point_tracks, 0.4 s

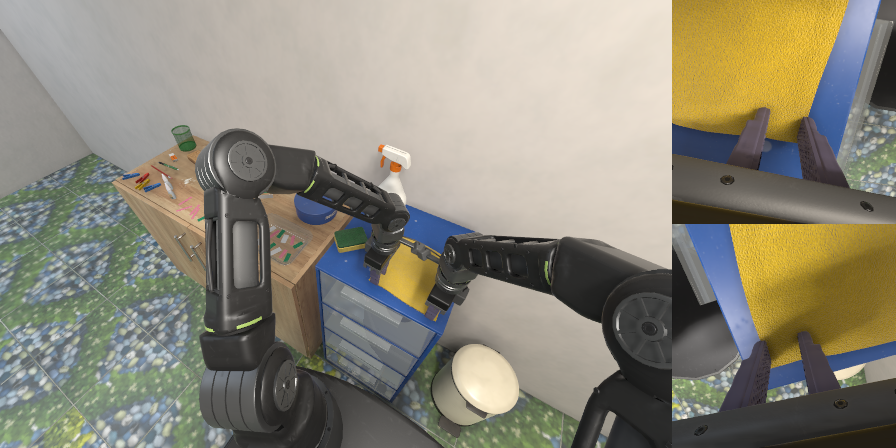R 255 222 749, 1 65 76, 58 -62 52, 30. L 121 146 816, 1 65 76, -59 62 -52, 30. Camera 723, 0 -66 -75
0: (445.3, 285.9, 0.658)
1: (428.5, 315.6, 0.736)
2: (436.2, 300.9, 0.762)
10: (382.1, 249.6, 0.725)
11: (372.9, 280.5, 0.803)
12: (381.9, 268.0, 0.829)

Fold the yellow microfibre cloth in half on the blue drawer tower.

0: (444.9, 286.4, 0.661)
1: (429.0, 314.6, 0.741)
2: (435.1, 302.9, 0.762)
10: (382.1, 250.3, 0.727)
11: (373.8, 279.8, 0.808)
12: (381.0, 269.8, 0.829)
